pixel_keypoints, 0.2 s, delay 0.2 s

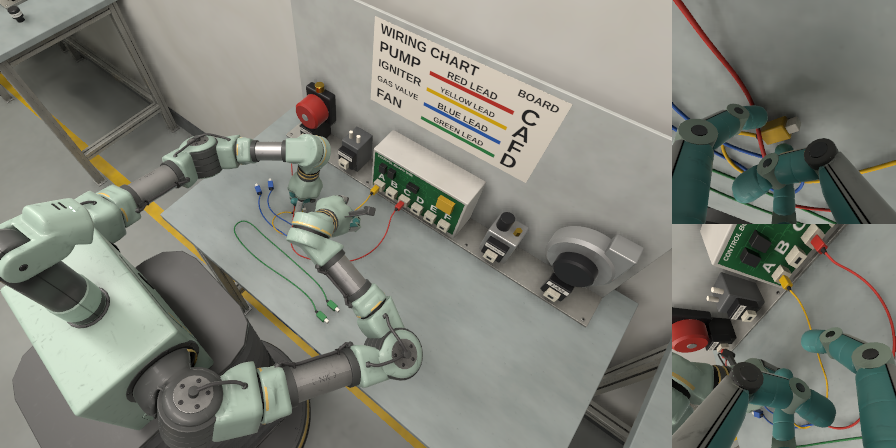R 25 -43 1010, 31 -25 91, -25 91 34, 36, tips 0 28 102, 22 12 147, -21 12 146. L -101 -48 1226, -17 57 80, 95 -12 29, 35, tips 0 -28 103, 21 -12 147, -21 -12 147. Base. Camera 1896, -3 -52 -85

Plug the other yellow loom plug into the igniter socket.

R493490500512459501506486499t500500500i500500499m500500500 L470437503474474504457478504t500500500i500500500m500500500 B500500500
